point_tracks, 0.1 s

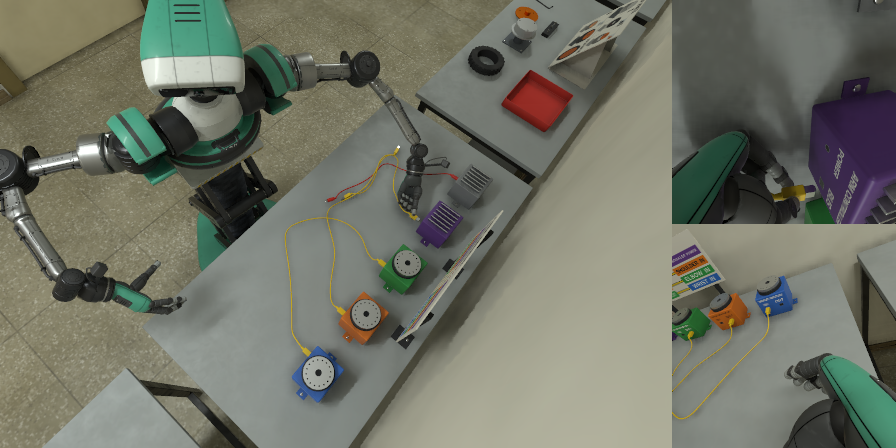R -446 157 1014, 47 -31 82, 57 82 -1, 96, tips 15 -12 123, 21 106 124, 4 106 125, -13 107 122, -28 104 102. L 271 -35 1337, -12 91 -39, 7 -38 -92, 1, tips 15 -35 124, 17 -57 126, 7 -45 63, -10 -43 56, -22 -42 51. Base. Camera 1207, 9 -43 -90
0: (126.5, 303.7, 0.915)
1: (155.8, 263.8, 1.014)
2: (180.2, 299.7, 1.013)
3: (0.015, -0.012, 0.123)
4: (0.021, 0.106, 0.124)
5: (0.004, 0.106, 0.125)
6: (-0.013, 0.107, 0.122)
7: (-0.028, 0.104, 0.102)
10: (413.3, 183.2, 1.383)
11: (412.7, 211.8, 1.328)
12: (411.2, 214.2, 1.347)
13: (0.015, -0.035, 0.124)
14: (0.017, -0.057, 0.126)
15: (0.007, -0.045, 0.063)
16: (-0.010, -0.043, 0.056)
17: (-0.022, -0.042, 0.051)
base: (0.000, 0.000, 0.000)

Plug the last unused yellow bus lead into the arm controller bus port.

0: (126.3, 303.5, 0.915)
1: (155.7, 263.6, 1.014)
2: (180.1, 299.5, 1.013)
10: (413.3, 183.0, 1.383)
11: (412.8, 211.6, 1.328)
12: (411.3, 213.9, 1.346)
13: (0.016, -0.043, 0.122)
14: (0.018, -0.048, 0.123)
15: (0.006, -0.045, 0.063)
